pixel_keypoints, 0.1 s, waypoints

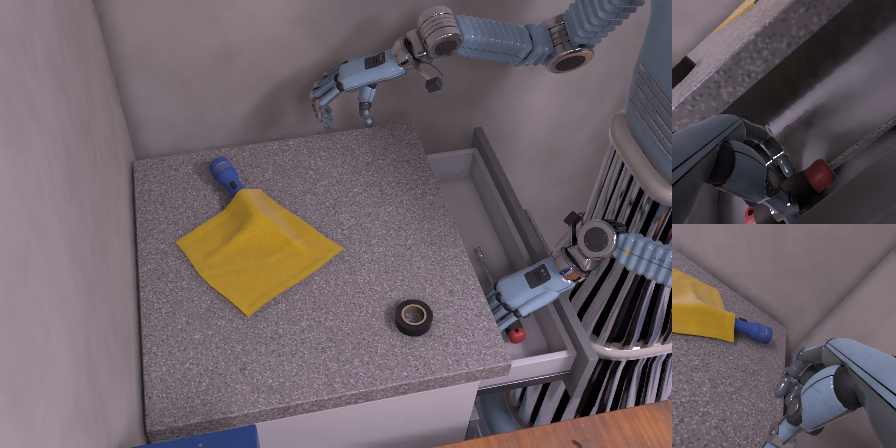R 24 -203 1485, 0 66 75, -100 0 0, 60, tips 16 51 128, 25 127 127, 6 127 127, -11 128 122, -28 131 106. L 321 172 1434, 17 63 76, 96 -27 0, 46, tips 16 -58 127, 25 -120 128, 6 -121 128, -12 -122 123, -28 -123 106. Camera 1935, 0 -67 -75

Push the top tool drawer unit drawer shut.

R512266500530342500492342500t500499500i500499500r500500500l500500500 L671576494687625495655638495t500498500i500503500m500503500r500503500l500502500
